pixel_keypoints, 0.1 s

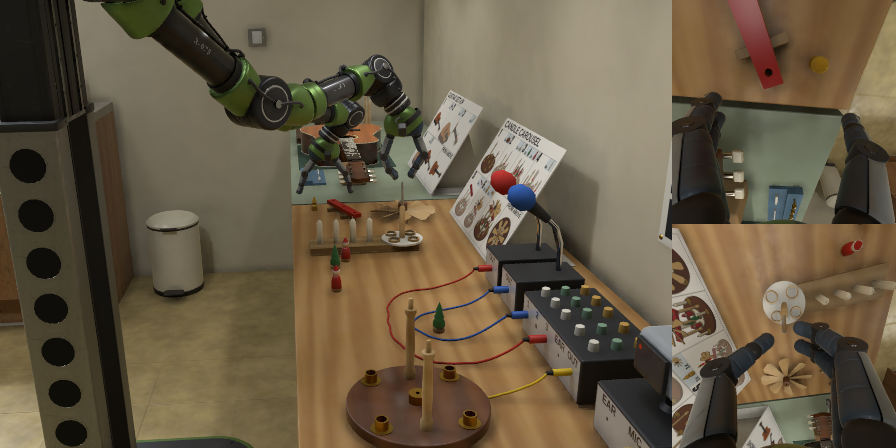R 157 -123 1602, 2 95 31, -100 1 4, 21, tips 0 -19 145, 12 18 147, -12 18 147. L -32 -105 1999, 2 95 31, -100 4 -6, 126, tips 0 75 145, 12 -74 147, -12 -74 147. Base. Camera 576, -2 -95 -31

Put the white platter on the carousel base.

R566351502573427502559427502t500500500i500500500m500500500 L487385500 B500500500
